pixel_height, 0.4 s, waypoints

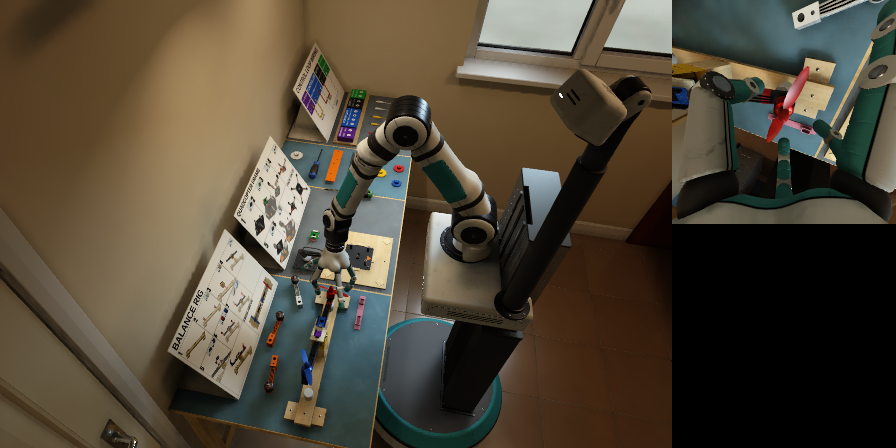R -3 1259 822, -7 94 -33, 84 23 49, 82, tips 0 -49 147, 113 -36 129, 29 39 146, -29 40 147, -113 -37 129. Base. Camera 1378, 1 76 65, 100 -1 0

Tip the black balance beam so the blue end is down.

R331282139501479507500t500500500i500500500m500500500r500500500l500500500 B500500500
